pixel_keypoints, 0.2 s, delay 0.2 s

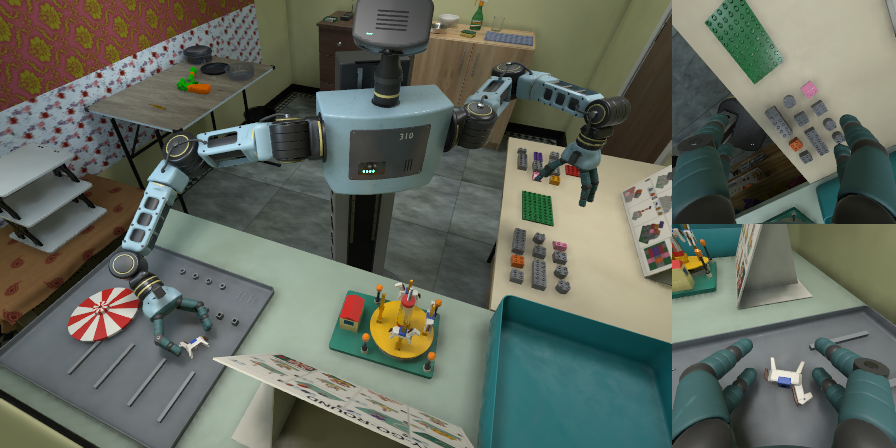R -330 258 808, 69 72 -6, -62 54 -57, 64, tips 19 -40 131, 19 40 131, -19 40 131, -19 -39 131. L 635 -103 983, -1 73 68, 54 58 -61, 112, tips 19 66 131, 19 -66 131, -19 -66 131, -19 66 131. Base. Camera 1575, 1 -73 -69

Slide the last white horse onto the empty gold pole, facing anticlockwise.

R324614510371653508343689514t500500500i500500500m500500500r500499500 L747387500t500500500r500500500 B500500500
